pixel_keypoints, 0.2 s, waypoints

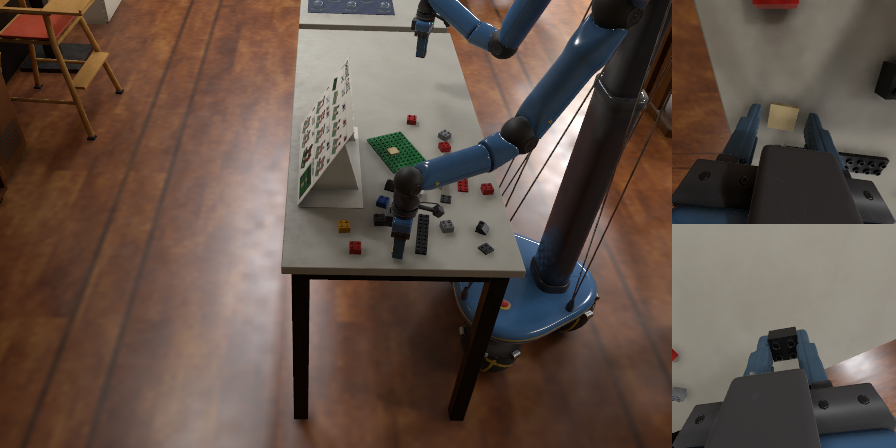R 311 -632 2297, -4 73 68, 34 -63 70, 30. L 171 60 1703, -4 74 67, 19 -66 73, 52. Base. Camera 1203, 4 -74 -67

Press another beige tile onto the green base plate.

R588194500583242505584239495 L567482500562525491561538508 B500500500
